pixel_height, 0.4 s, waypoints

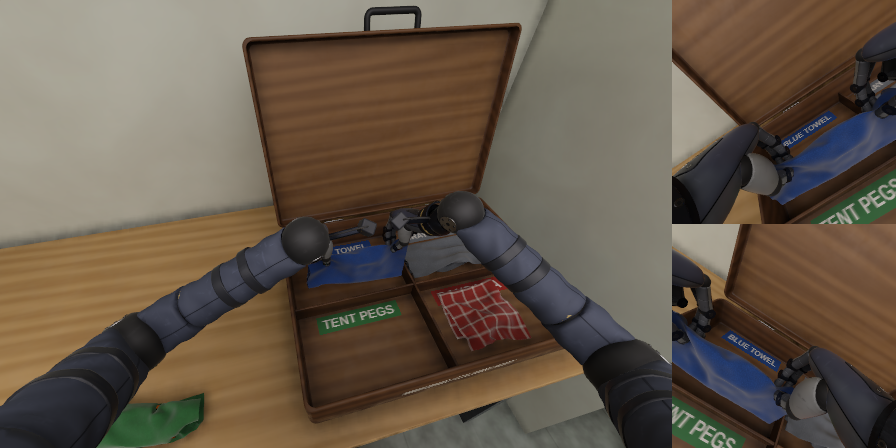R 138 507 431, -15 99 -4, -28 0 96, 1, tips 16 40 123, 23 56 125, 6 57 124, -10 42 57, -22 41 53. L -22 507 390, 15 99 3, 19 0 -98, 2, tips 15 -40 123, 23 -57 125, 7 -58 125, -10 -42 56, -22 -41 51. Base. Head 0 45. Camera 686, 0 71 71, 100 0 0

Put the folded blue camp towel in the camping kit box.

R386261104497499499499t500502499i499499500m500499499r500500500l500500500 L325273104497500499498t502489496i499506498m499505498r500500500l500500500 B500500500
